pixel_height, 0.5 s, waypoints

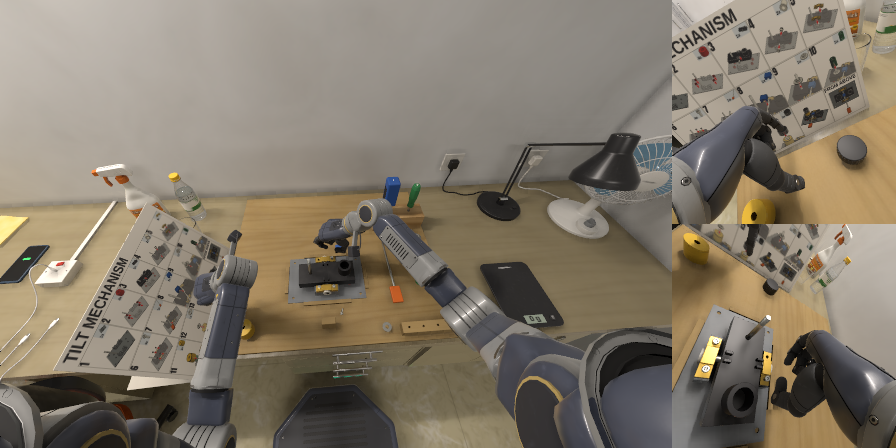R -13 647 434, 2 100 6, -96 0 27, 10, tips 18 29 106, 18 65 107, 6 44 74, -10 40 66, -22 39 59. L -328 655 307, -2 97 26, 100 0 8, 55, tips 16 1 124, 15 -95 126, 6 -43 74, -10 -40 66, -21 -39 60. Base. Head -4 50. Camera 758, 0 77 64, 100 0 0

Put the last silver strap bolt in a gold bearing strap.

R340308041521538491499t500500501i500500500m500500500r500500500l501500499 L221287104500500500501t500500500i500500500m500499499r500500500l500500500 B500500500
